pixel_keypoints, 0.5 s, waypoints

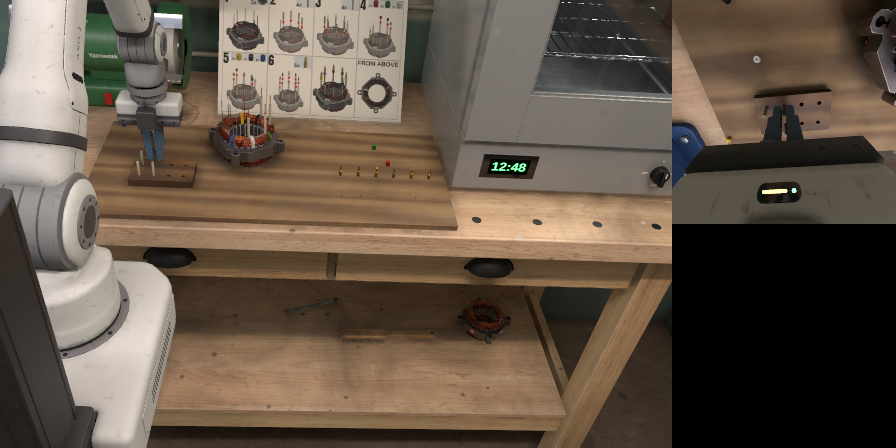R -346 -136 1253, -7 77 63, 100 4 7, 6. Base. Camera 767, 7 -77 -63

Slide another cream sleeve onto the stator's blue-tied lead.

R313301494315385495325386495
